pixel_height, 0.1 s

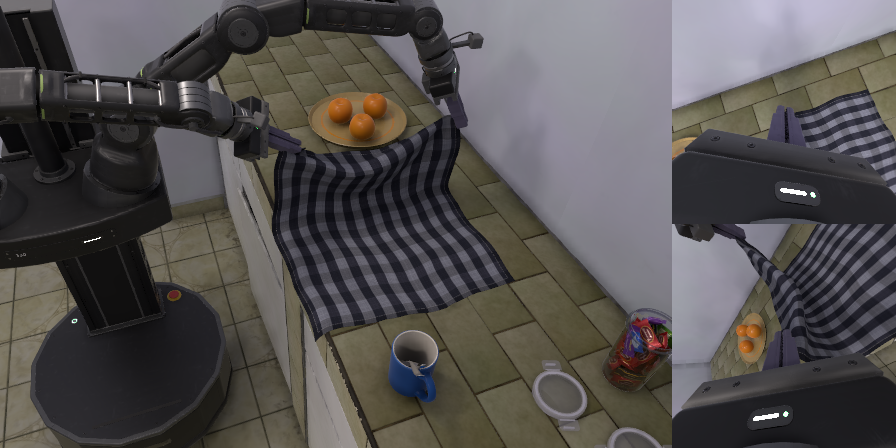R -74 664 916, 62 64 46, 2 57 -82, 2. L 293 661 1019, 45 89 4, -18 14 -97, 3. Camera 879, 2 70 72, 100 -2 0

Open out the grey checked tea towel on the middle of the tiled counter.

R296151218504517507499 L465125221506517500497
